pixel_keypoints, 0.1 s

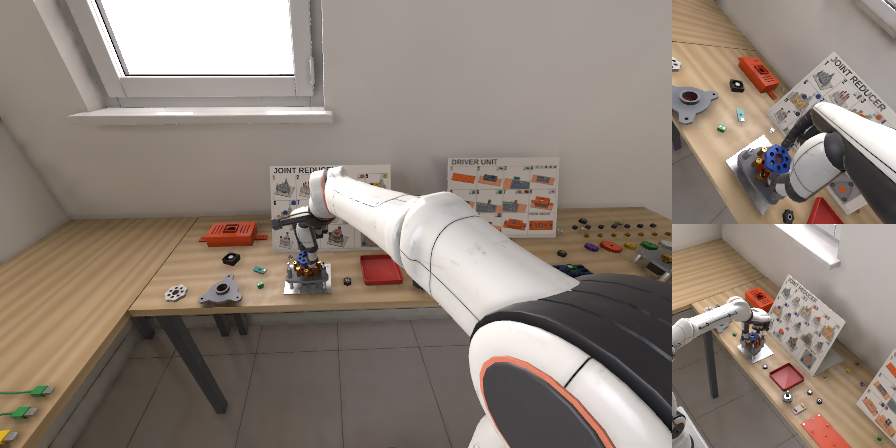R -83 87 725, 0 83 56, -42 -51 75, 33, tips 21 29 176, 21 104 178, 9 64 89, -14 60 80, -31 59 72. Base. Camera 586, 0 -83 -56

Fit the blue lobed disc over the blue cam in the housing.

R467491500472549508468537492t501513498i501488498m500499500r500500500l501500500 B500500500
